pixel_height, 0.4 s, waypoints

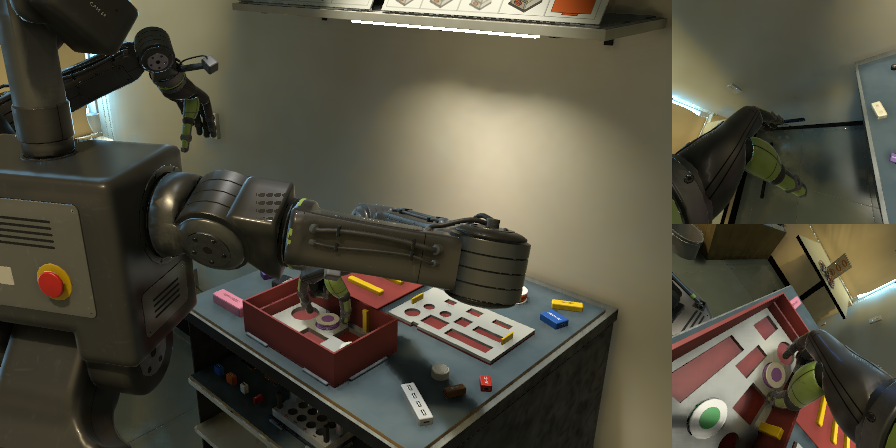R -28 595 1024, 8 99 14, -85 0 52, 38, tips 15 10 125, 16 83 126, 6 44 68, -10 41 59, -22 40 54. L -293 359 1337, 0 100 0, -28 0 -96, 96, tips 15 12 123, 21 -106 124, 4 -106 125, -13 -107 122, -28 -104 102. Base. Camera 640, -1 38 92, 100 2 0

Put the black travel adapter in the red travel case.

R311271104500500500502t500500500i500501500m500500505r500500503l501499505 L197138281500500500500 B500500500
